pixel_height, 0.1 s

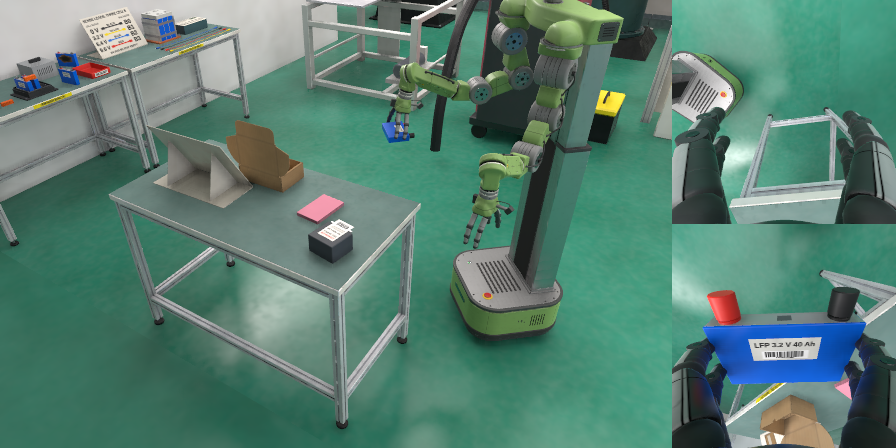R 231 999 2117, -21 98 -3, 13 0 -99, 126, tips 19 -78 143, 18 81 142, -18 80 143, -18 -77 144. L 462 1066 1433, 0 100 0, -67 0 -74, 126, tips 18 74 147, 18 -74 147, -18 -74 146, -18 74 146. Base. Camera 1182, -2 58 82, 100 3 0

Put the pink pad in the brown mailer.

R395128186500500500500t500534506i500439507m500435504r500564504 L481232117500500500500t500500500i500500500m500500500r500500500 B489471503
